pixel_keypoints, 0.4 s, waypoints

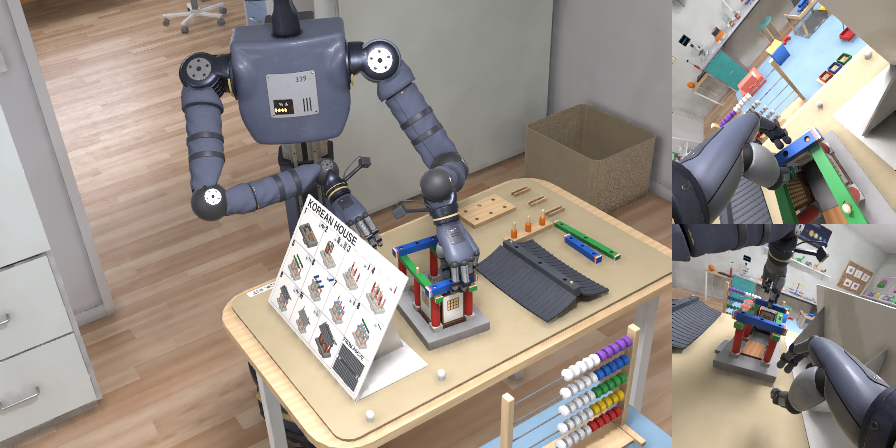R 95 43 2014, 48 84 25, 16 20 -97, 31, tips 15 24 124, 24 70 126, 6 70 126, -10 40 66, -21 39 60. L 259 128 1788, 7 78 62, -38 -56 74, 31, tips 15 -24 124, 24 -70 126, 7 -70 125, -10 -40 65, -22 -39 59. Base. Camera 1263, -9 -83 -55

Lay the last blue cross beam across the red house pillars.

R514464500534521502539528498t500500500i500500500m500500500r500500500l500500500 L615513495609566494618584497t500500500i500500500m500500500r500500500l500500500 B500500500
